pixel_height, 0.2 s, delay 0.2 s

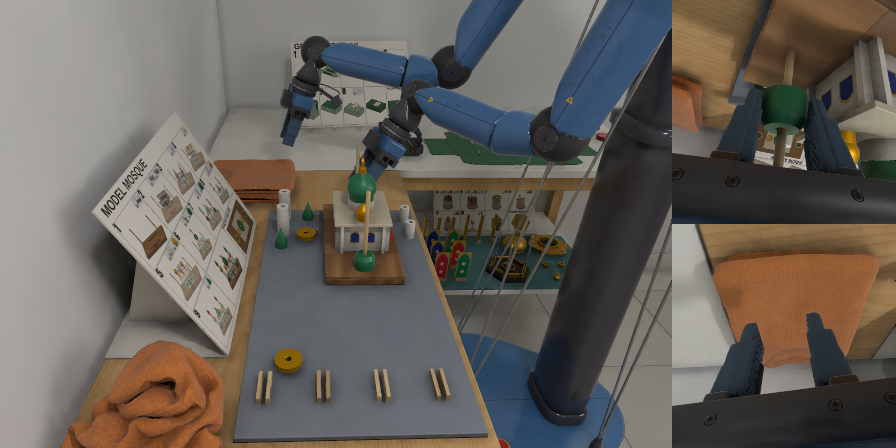R -116 444 1197, -33 94 -7, 21 0 -98, 40. L 63 473 995, -53 83 -17, 30 0 -95, 39. Base. Camera 574, 1 51 86, 100 -2 0

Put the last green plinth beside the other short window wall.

R287136129 L358199055500500500462 B500500500
